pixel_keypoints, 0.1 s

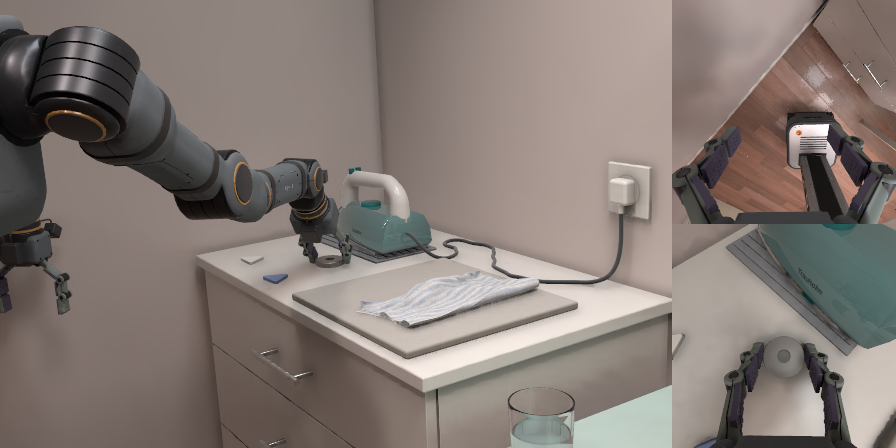R -13 57 1673, 21 59 77, 96 0 -26, 54. L -536 157 1564, 6 97 23, 96 0 -26, 106. Camera 1312, -7 -97 -23

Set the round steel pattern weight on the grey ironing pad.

R478485499477541498509541499 L191533500231631500170628500
